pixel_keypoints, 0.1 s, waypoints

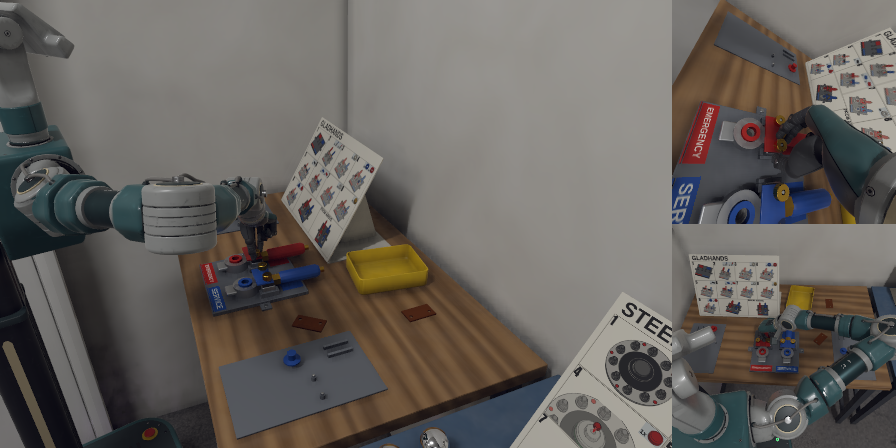R -197 65 1154, 1 89 45, 3 -45 89, 23, tips 15 28 124, 24 66 126, 7 66 125, -10 40 66, -21 39 59. Base. Camera 1530, -1 -89 -46

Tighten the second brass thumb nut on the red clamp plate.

R414471503417543505419532500t500500500i500500500m499500500r500500500l501500500 B500500500
